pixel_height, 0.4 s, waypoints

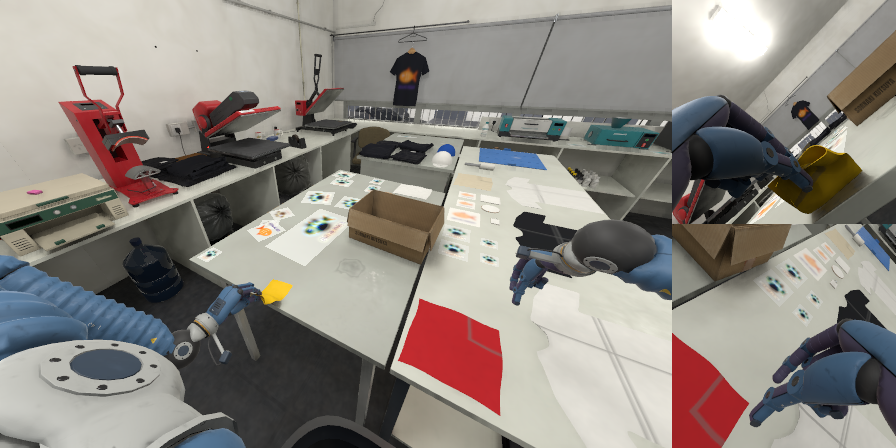R 444 447 373, -12 99 -4, 41 8 91, 17, tips 17 18 144, 15 67 142, 6 33 80, -9 31 70. L -257 588 486, 40 57 72, -28 82 -50, 0, tips 16 -29 145, 15 -44 144, 6 -36 75, -9 -35 58. Camera 648, 0 54 84, 100 1 0

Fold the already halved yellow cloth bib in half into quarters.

R515292202500500500502t498497499i500500501m500501501r500500500 L259289075484498509500t501467495i507532479m501500496r500500500
